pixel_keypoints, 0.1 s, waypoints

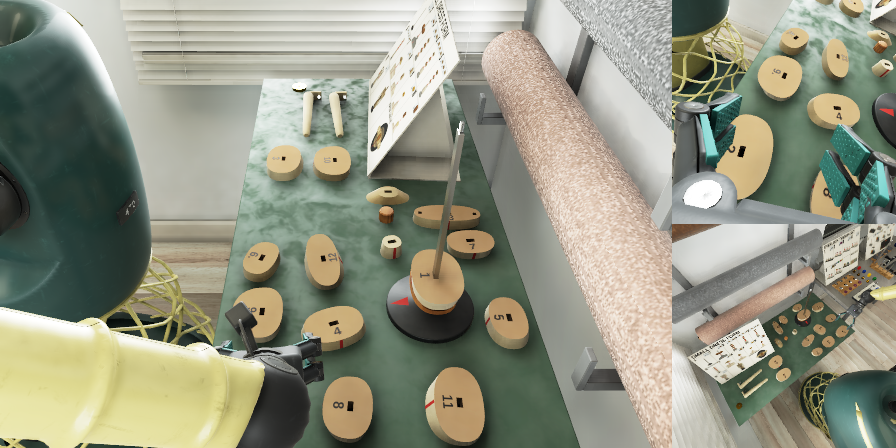R -86 171 717, -9 5 100, 99 -8 9, 91. Base. Camera 698, 1 -75 -66

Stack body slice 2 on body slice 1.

R398767542365735537449726534 B500500500
